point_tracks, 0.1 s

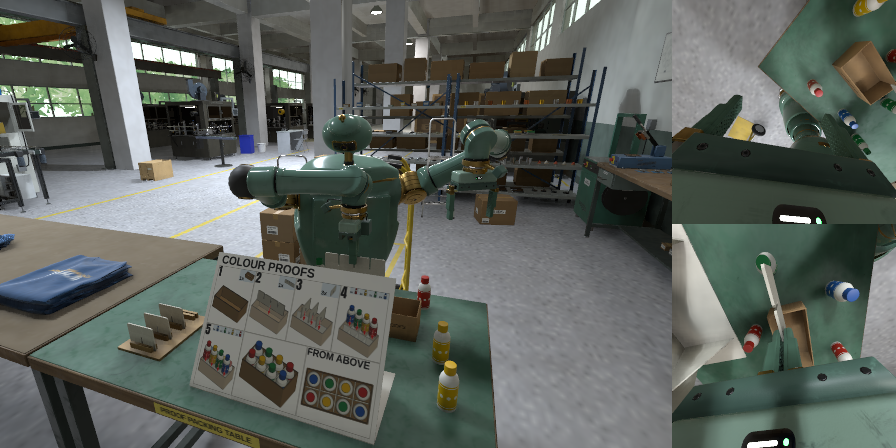R 48 94 953, 1 95 32, 34 -30 89, 2. L 376 -28 987, 1 95 31, -99 7 -15, 110. Base. Camera 1432, -1 -95 -31
0: (352.9, 215.6, 0.915)
1: (351.4, 259.5, 0.943)
2: (353.8, 256.3, 0.963)
10: (473.7, 170.4, 0.950)
11: (447.3, 214.4, 0.977)
12: (490.2, 211.5, 0.997)
base: (0.000, 0.000, 0.000)

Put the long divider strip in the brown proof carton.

0: (369.6, 217.5, 0.902)
1: (367.8, 262.2, 0.928)
2: (370.1, 258.7, 0.950)
10: (473.8, 170.4, 0.950)
11: (447.4, 214.3, 0.977)
12: (490.3, 211.6, 0.998)
